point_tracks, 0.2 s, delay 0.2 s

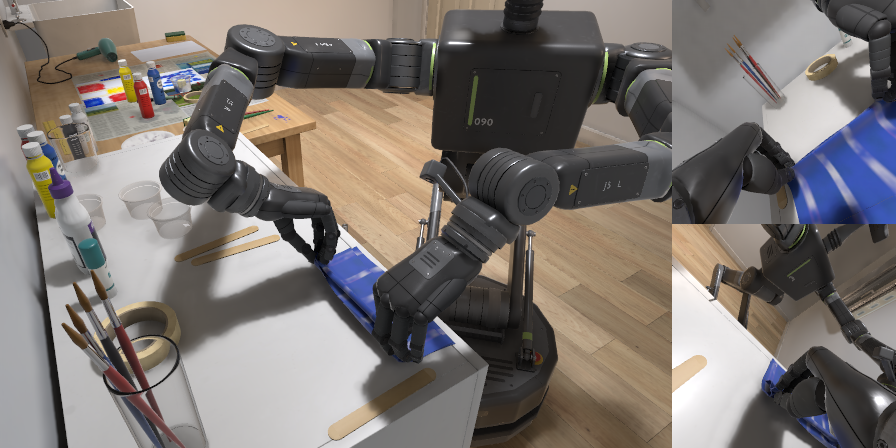R -30 41 712, 29 83 48, 83 -47 31, 0, tips 14 39 125, 19 52 126, 4 49 126, -13 47 121, -28 49 110. L 70 136 571, -11 85 51, 86 -18 49, 0, tips 15 -39 125, 22 -51 126, 4 -50 125, -12 -47 122, -28 -49 109. Camera 482, -4 -82 -58
0: (287.5, 180.2, 0.655)
1: (309.0, 253.7, 0.709)
2: (320.3, 247.2, 0.715)
3: (0.014, 0.039, 0.125)
4: (0.019, 0.052, 0.126)
5: (0.004, 0.049, 0.126)
6: (-0.013, 0.047, 0.121)
7: (-0.028, 0.049, 0.110)
10: (413.2, 254.6, 0.510)
11: (400.2, 334.6, 0.576)
12: (386.8, 339.5, 0.566)
13: (0.015, -0.039, 0.125)
14: (0.022, -0.051, 0.126)
15: (0.004, -0.050, 0.125)
16: (-0.012, -0.047, 0.122)
17: (-0.028, -0.049, 0.109)

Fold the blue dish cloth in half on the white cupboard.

0: (256.8, 198.2, 0.644)
1: (280.6, 271.5, 0.698)
2: (292.3, 264.8, 0.704)
3: (0.019, 0.073, 0.108)
4: (0.019, 0.034, 0.117)
5: (0.005, 0.038, 0.120)
6: (-0.012, 0.047, 0.121)
10: (377.8, 278.7, 0.499)
11: (368.3, 357.9, 0.564)
12: (354.1, 363.2, 0.555)
13: (0.019, -0.072, 0.108)
14: (0.019, -0.030, 0.115)
15: (0.005, -0.042, 0.121)
16: (-0.012, -0.048, 0.122)
